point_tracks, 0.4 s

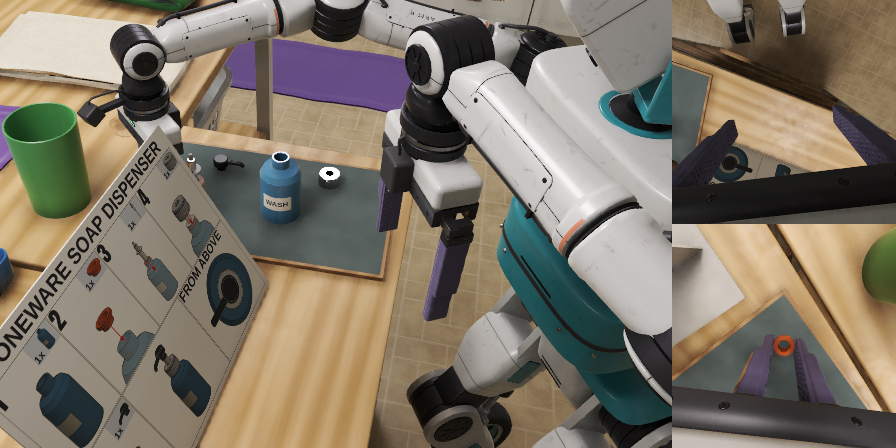R -285 -46 1118, -6 73 68, -58 -58 57, 27. L 83 43 773, -6 72 69, 31 67 -68, 128. Base. Camera 810, 6 -72 -69
0: (149.6, 134.2, 1.036)
1: (165.3, 202.9, 1.105)
2: (152.6, 186.5, 1.132)
10: (425.1, 178.8, 0.691)
11: (436.8, 311.0, 0.723)
12: (385.4, 217.5, 0.823)
base: (0.000, 0.000, 0.000)

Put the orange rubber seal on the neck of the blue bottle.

0: (151.7, 76.3, 0.970)
1: (167.8, 152.2, 1.041)
2: (155.8, 137.8, 1.065)
10: (425.2, 178.8, 0.691)
11: (436.9, 311.0, 0.723)
12: (385.5, 217.4, 0.823)
